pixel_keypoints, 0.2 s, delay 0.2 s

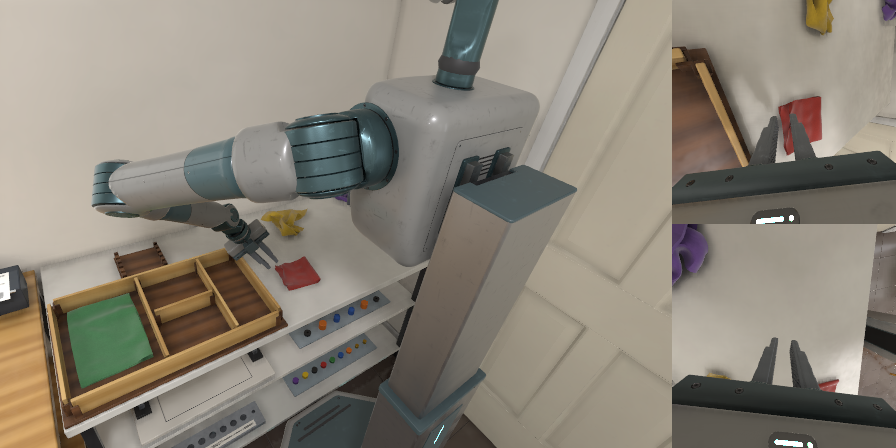R 62 -82 1449, -9 94 33, 31 34 -89, 22. L -218 126 1225, 38 56 74, 77 -63 7, 21. Base. Camera 855, 12 -82 -56

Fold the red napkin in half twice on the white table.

R518423500 L416521495439547495429558493 B500500500
